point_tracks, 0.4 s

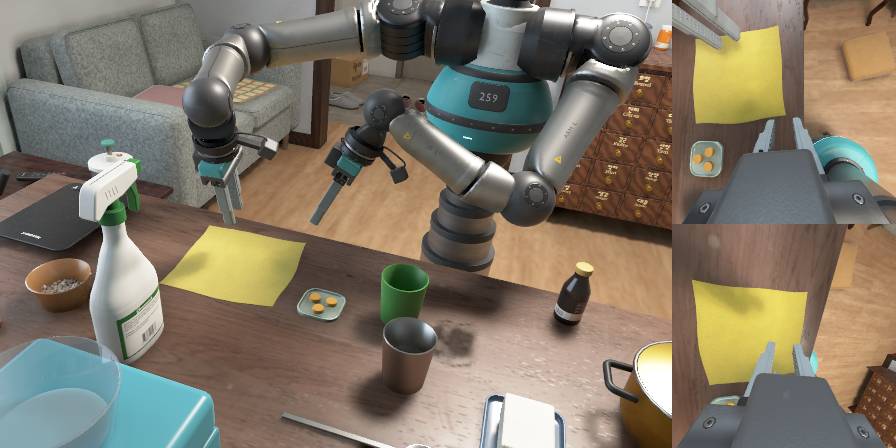R -179 -23 935, 1 66 76, 25 -73 63, 26. L -31 -19 986, -48 73 49, 23 -44 87, 26. Camera 1292, 6 -86 -51
0: (220.1, 158.2, 0.845)
1: (227.4, 219.2, 0.921)
2: (237.0, 200.4, 0.950)
10: (350.4, 161.4, 0.927)
11: (321.0, 207.4, 1.005)
12: (314.7, 217.8, 0.966)

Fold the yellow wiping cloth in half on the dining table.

0: (212.1, 144.9, 0.936)
1: (211.2, 209.7, 0.983)
2: (221.5, 197.7, 1.020)
10: (338.9, 165.8, 0.929)
11: (308.8, 210.6, 1.007)
12: (302.1, 221.0, 0.967)
